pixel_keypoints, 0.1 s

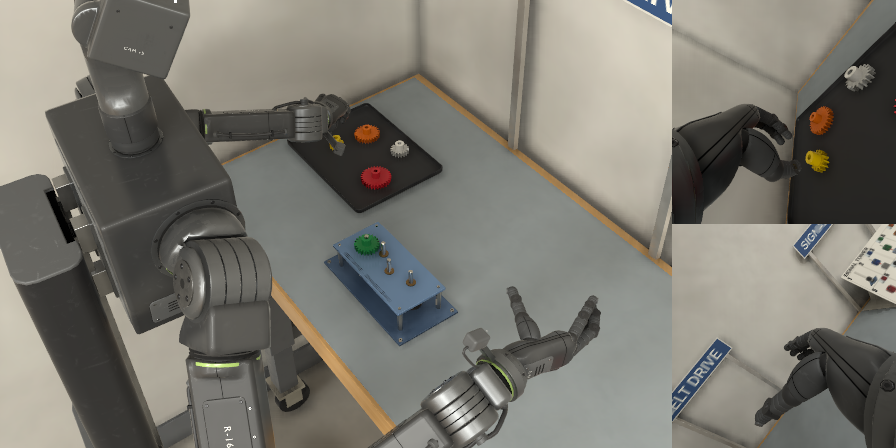R 273 95 1147, 20 -71 68, 98 14 -15, 81, tips 13 -10 103, 18 89 104, 3 89 105, -11 90 102, -24 88 86. L -3 -209 1933, -3 32 95, -53 80 -28, 30, tips 13 -18 104, 20 -61 106, 6 -61 105, -9 -34 56, -18 -33 50. Base. Camera 1275, -8 -71 -70

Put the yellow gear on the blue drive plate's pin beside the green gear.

R709727500674602500754620500 L496303509490368502505340506t500501500i500499500m500499500r500500499l500500500 B500500500
